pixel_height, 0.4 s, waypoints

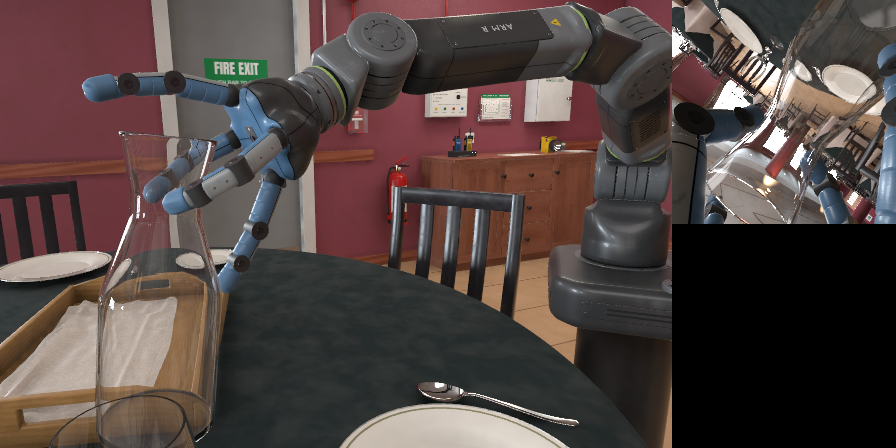R -138 51 380, -72 45 -53, 59 -1 -81, 48, tips 0 -32 146, 95 1 143, 2 31 146, -90 0 145. Camera 347, 0 21 98, 100 2 0

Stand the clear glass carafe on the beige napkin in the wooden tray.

R164189297500502500486t500527488i495499502m496461479r501500500
